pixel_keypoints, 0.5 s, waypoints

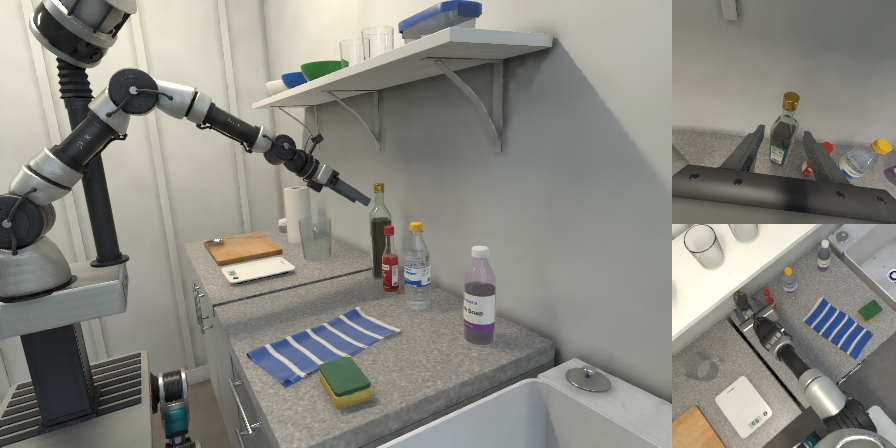R 67 -73 1152, 79 44 43, 39 18 -90, 70. Camera 438, -7 -97 -22

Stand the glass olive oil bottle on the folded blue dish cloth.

R517438531540464529556470531
